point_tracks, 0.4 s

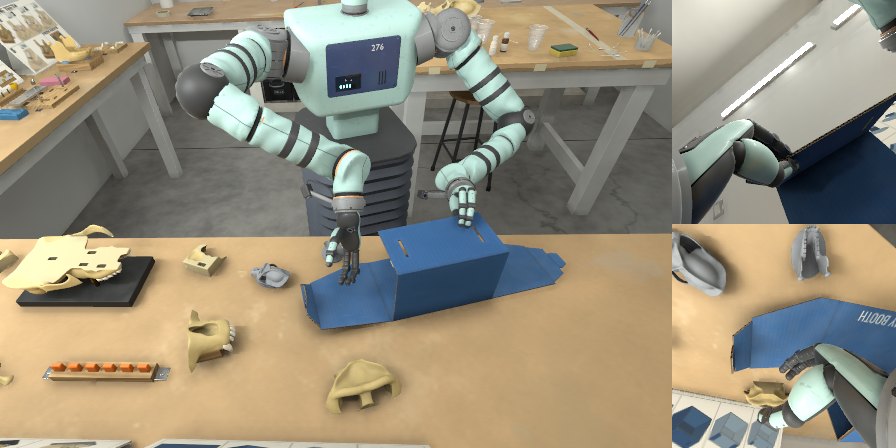R 3 89 713, -28 79 -54, 43 61 67, 51, tips 13 7 104, 18 71 105, 3 71 105. L 251 0 748, -17 86 -49, -5 49 87, 0, tips 18 -35 103, 18 -46 105, 6 -49 106. Base. Camera 655, -4 -74 -67
0: (352.9, 219.8, 0.778)
1: (328.1, 259.6, 0.690)
2: (344.2, 279.5, 0.737)
3: (0.013, 0.007, 0.104)
4: (0.018, 0.071, 0.105)
5: (0.003, 0.071, 0.105)
10: (461.8, 175.0, 0.807)
11: (459.8, 225.7, 0.757)
12: (463.2, 220.8, 0.740)
13: (0.018, -0.035, 0.103)
14: (0.018, -0.046, 0.105)
15: (0.006, -0.049, 0.106)
base: (0.000, 0.000, 0.000)

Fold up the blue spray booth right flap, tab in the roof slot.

0: (336.6, 212.1, 0.751)
1: (312.4, 265.8, 0.690)
2: (342.8, 275.3, 0.727)
3: (0.013, 0.008, 0.104)
10: (461.8, 175.6, 0.807)
11: (459.5, 226.5, 0.758)
12: (463.0, 221.7, 0.740)
13: (0.022, -0.060, 0.088)
14: (0.017, -0.034, 0.100)
15: (0.004, -0.036, 0.100)
base: (0.000, 0.000, -0.001)
